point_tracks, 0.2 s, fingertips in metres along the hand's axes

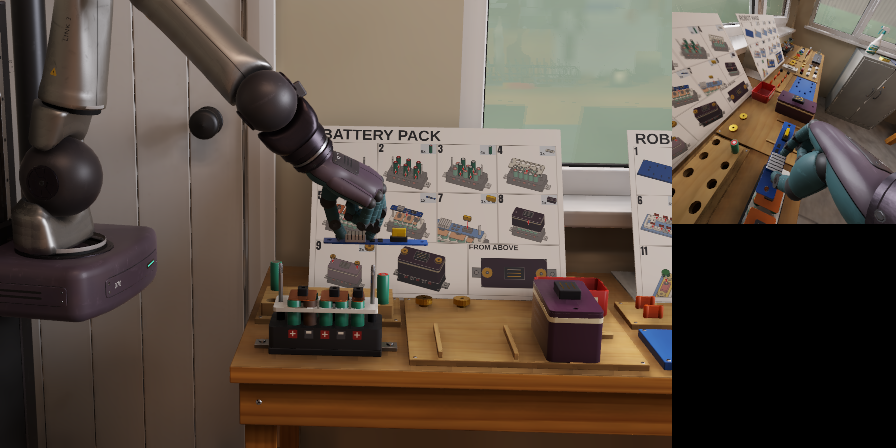R 27 10 1399, 0 82 57, 100 2 -3, 13, tips 16 28 124, 15 66 125, 6 44 64, -10 42 57, -22 41 51. Base. Camera 475, 1 -98 -22
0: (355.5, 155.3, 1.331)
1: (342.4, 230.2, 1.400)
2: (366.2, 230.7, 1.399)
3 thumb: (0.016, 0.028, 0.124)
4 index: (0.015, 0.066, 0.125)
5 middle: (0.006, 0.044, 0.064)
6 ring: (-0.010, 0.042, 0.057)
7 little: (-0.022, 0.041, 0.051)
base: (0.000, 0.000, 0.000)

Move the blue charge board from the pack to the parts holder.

0: (402.8, 170.9, 1.347)
1: (392.7, 244.3, 1.415)
2: (407.1, 244.6, 1.415)
3 thumb: (0.017, 0.039, 0.121)
4 index: (0.017, 0.056, 0.122)
6 ring: (-0.011, 0.042, 0.056)
7 little: (-0.021, 0.042, 0.051)
